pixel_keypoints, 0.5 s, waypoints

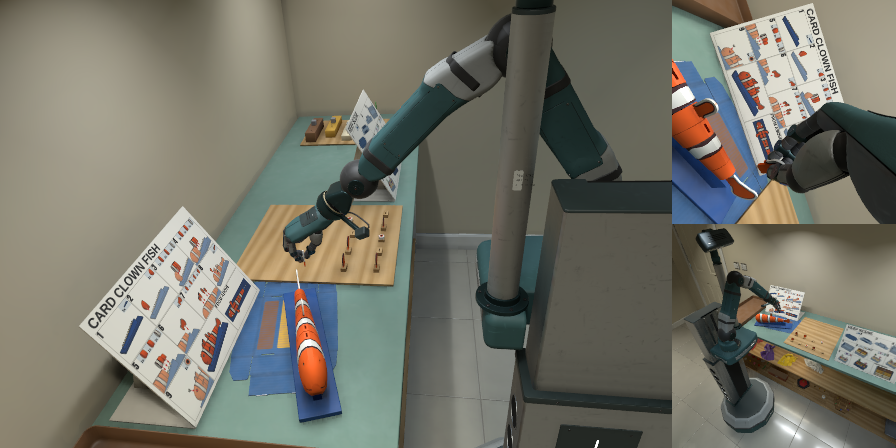R -72 67 1078, -4 62 79, -98 13 -16, 0, tips 16 40 124, 23 54 125, 7 53 125. Base. Camera 1637, -9 -85 -52

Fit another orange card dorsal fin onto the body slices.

R466493501471543501462545501t501511496i499496499m499493496 B447500501
